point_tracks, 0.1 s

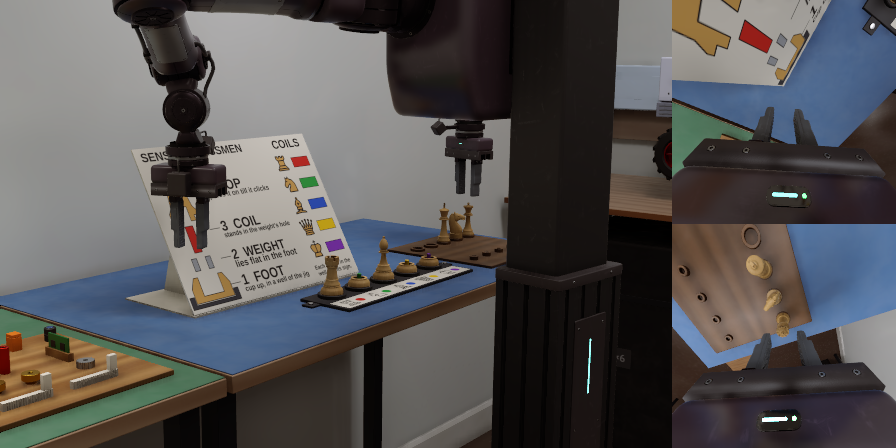R 301 -78 2223, 0 98 17, -58 -14 80, 37. L -231 26 1550, 0 98 18, 96 5 -29, 28. Base. Camera 429, 0 -98 -18
0: (468.1, 136.3, 2.202)
1: (475.3, 190.3, 2.200)
2: (458.2, 187.4, 2.246)
10: (187.4, 164.3, 1.528)
11: (203.5, 240.0, 1.543)
12: (175.9, 238.4, 1.557)
base: (0.000, 0.000, 0.000)

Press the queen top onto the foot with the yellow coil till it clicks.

0: (468.2, 138.7, 2.204)
1: (475.3, 192.7, 2.202)
2: (458.3, 189.6, 2.248)
10: (187.4, 164.3, 1.528)
11: (203.5, 240.1, 1.543)
12: (175.9, 238.4, 1.556)
